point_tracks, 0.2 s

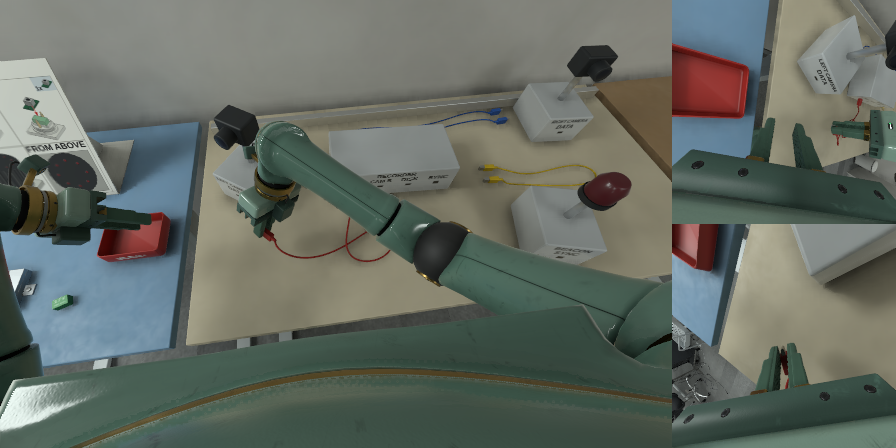R -152 9 575, -34 60 72, 59 -46 66, 11. L -370 -4 516, 45 10 89, 87 -28 -41, 26. Base. Camera 595, 0 -47 -88
0: (271.8, 187.3, 0.488)
1: (256.1, 231.0, 0.565)
2: (267.4, 224.0, 0.585)
10: (48.7, 211.9, 0.409)
11: (144.0, 217.2, 0.506)
12: (129.9, 224.2, 0.525)
base: (0.000, 0.000, 0.000)

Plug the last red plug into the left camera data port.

0: (279.7, 187.4, 0.486)
1: (260.4, 228.4, 0.564)
2: (268.5, 224.9, 0.577)
10: (69.7, 213.0, 0.415)
11: (161.0, 217.3, 0.509)
12: (147.4, 224.3, 0.529)
